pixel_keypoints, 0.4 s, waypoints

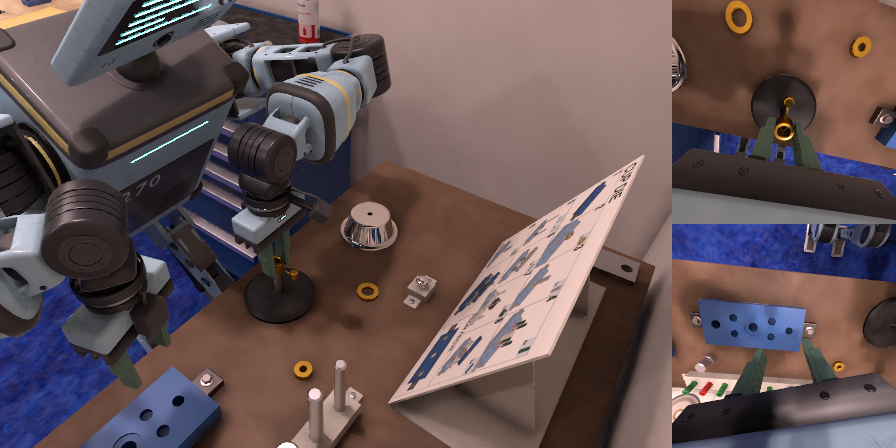R -229 161 570, 0 75 66, 32 -62 72, 50. L -98 63 770, 0 76 65, -58 53 -61, 24. Base. Camera 638, 0 -75 -66

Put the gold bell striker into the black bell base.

L433476507435565516444555497
